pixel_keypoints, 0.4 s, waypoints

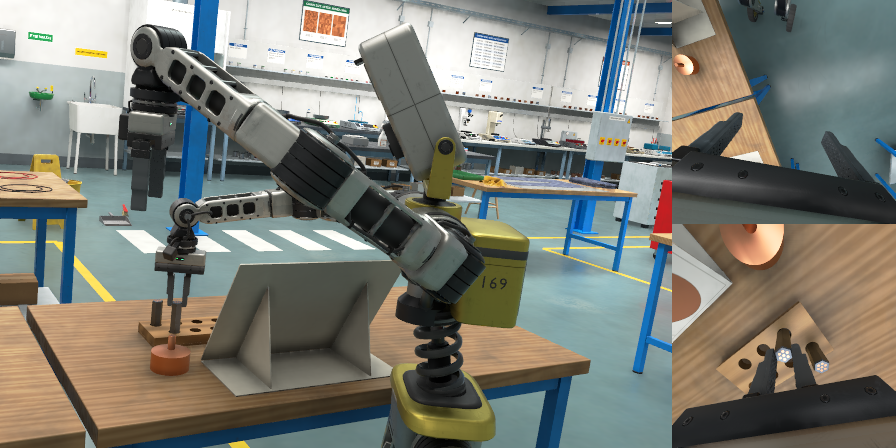R -369 178 1735, -12 98 19, -99 -9 -14, 22. L -272 -42 1080, -12 98 18, 5 19 -98, 110. Base. Camera 637, 12 -98 -18

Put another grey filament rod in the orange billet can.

R364498517364572516356571517 L320332499 B500500500
